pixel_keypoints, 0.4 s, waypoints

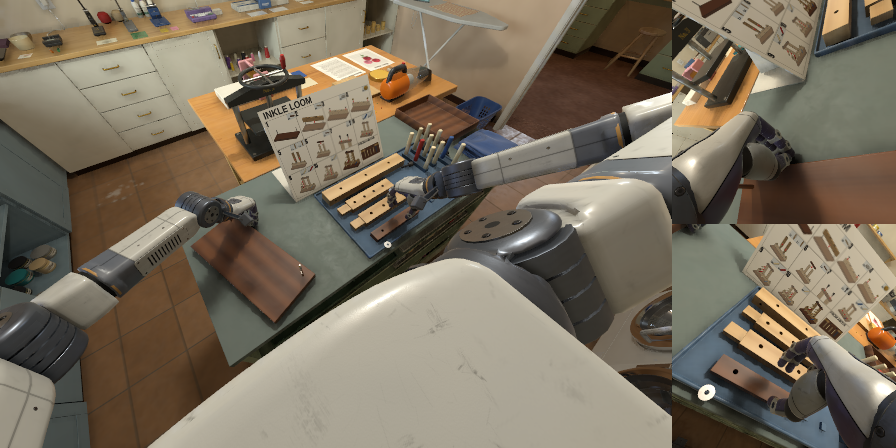R 195 -46 688, 1 57 82, -59 -66 47, 44, tips 15 17 124, 24 77 125, 6 76 125, -10 40 66, -21 39 59. L -272 -3 742, 0 56 83, -28 79 -54, 0, tips 14 -48 122, 22 -52 126, 5 -50 125, -13 -50 121, -27 -53 109. Base. Camera 1490, 0 -56 -83

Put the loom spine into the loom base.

R571434496568485500555468493t500503500i500497500m500497500r500500500l500500500 L402463500414504497418494504t504477488i498517492m500508496r500503499l500501500
